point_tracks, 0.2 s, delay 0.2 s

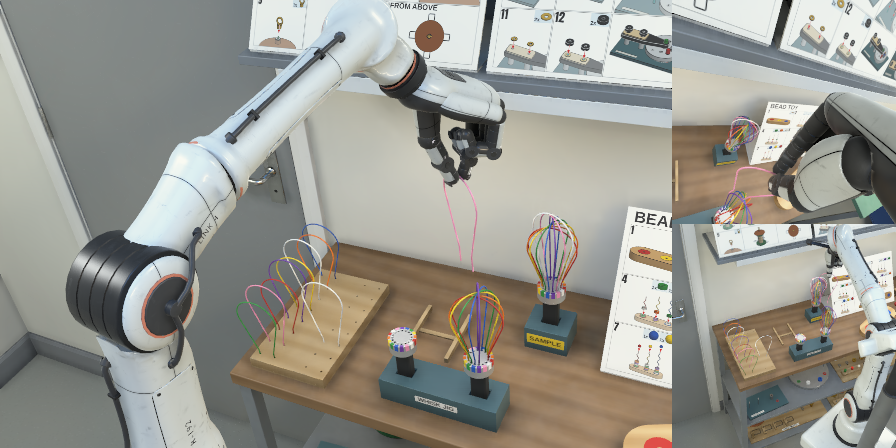R 176 -77 1168, 14 80 59, 92 -33 23, 0, tips 21 56 176, 23 77 178, 9 62 100, -14 58 89, -30 57 81. Base. Camera 1098, -14 -81 -57
0: (452.9, 95.4, 1.098)
1: (451.0, 171.6, 1.166)
2: (463.2, 167.3, 1.171)
3: (0.021, 0.056, 0.176)
4: (0.023, 0.077, 0.178)
5: (0.009, 0.062, 0.100)
6: (-0.014, 0.058, 0.089)
7: (-0.030, 0.057, 0.081)
base: (0.000, 0.000, 0.000)

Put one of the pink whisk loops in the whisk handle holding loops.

0: (463.6, 106.5, 1.078)
1: (461.1, 183.7, 1.146)
2: (474.1, 179.5, 1.150)
3: (0.022, 0.059, 0.176)
4: (0.024, 0.073, 0.178)
5: (0.009, 0.062, 0.099)
7: (-0.030, 0.056, 0.081)
